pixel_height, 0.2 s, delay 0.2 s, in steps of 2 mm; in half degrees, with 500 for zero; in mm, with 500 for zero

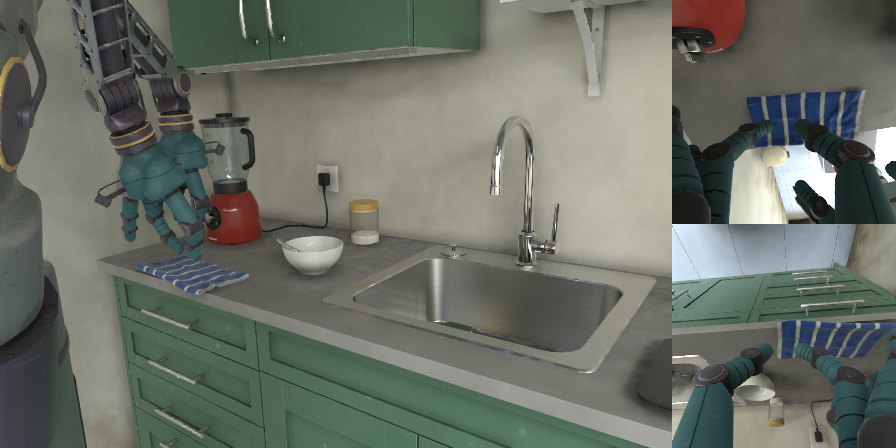R -346 307 1155, 22 94 26, -73 -2 68, 37, tips 0 -34 232, 37 164 207, 0 31 235, -37 164 207. L -390 306 1375, 2 100 3, 64 1 -77, 36, tips 0 34 232, 37 -164 207, 0 -31 234, -37 -159 211. Camera 1332, -1 23 97, 100 4 0

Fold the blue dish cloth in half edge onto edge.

R173244502500498499501t500500500i500500500m500500500r500501500 L199232502499497502501t500500500i500500500m500500500r500494494
